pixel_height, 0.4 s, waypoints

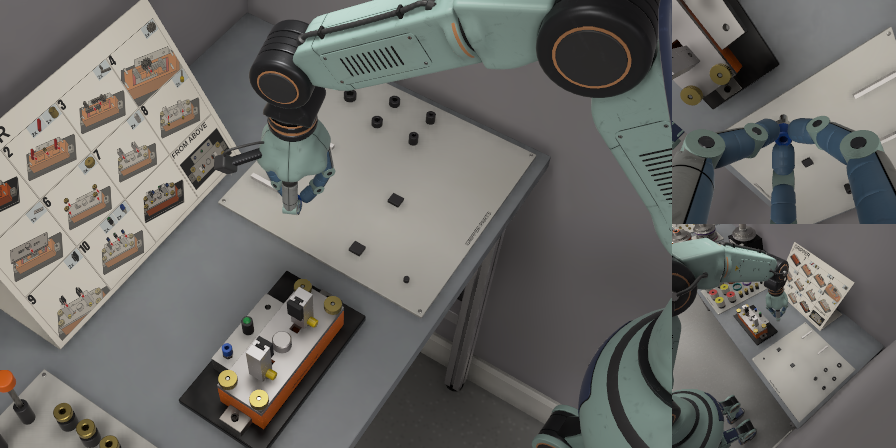R -50 982 750, 0 100 3, 12 -3 99, 9, tips 0 -13 146, 11 6 146, -11 6 147. Base. Camera 1153, 0 81 58, 100 0 0

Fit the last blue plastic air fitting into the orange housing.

R266267123500477500491t500507497i494495497m507495496 B500500500
